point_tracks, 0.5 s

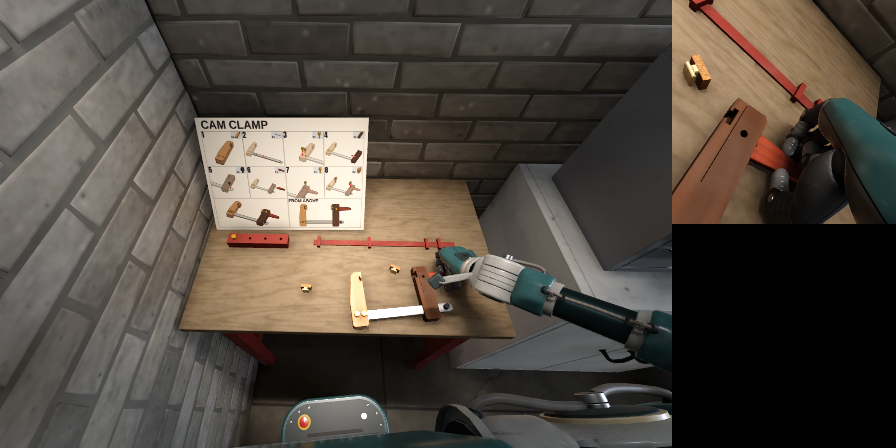R 271 136 719, 2 61 79, -8 -79 61, 6, tips 18 31 107, 19 61 108, 6 44 67, -10 41 59, -21 38 54. Base. Head -5 55. Camera 676, 0 -57 -82
0: (456.1, 251.2, 0.624)
1: (442.8, 280.8, 0.711)
2: (439.6, 271.6, 0.727)
3: (0.018, 0.031, 0.107)
4: (0.019, 0.061, 0.108)
5: (0.006, 0.044, 0.067)
6: (-0.010, 0.041, 0.059)
7: (-0.021, 0.038, 0.054)
base: (0.000, 0.000, 0.000)
head: (-0.083, 0.963)

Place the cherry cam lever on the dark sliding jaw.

0: (449.6, 251.7, 0.623)
1: (436.7, 280.2, 0.712)
2: (434.4, 273.1, 0.724)
3: (0.018, 0.038, 0.103)
4: (0.020, 0.052, 0.104)
5: (0.006, 0.044, 0.066)
6: (-0.010, 0.040, 0.058)
7: (-0.020, 0.038, 0.054)
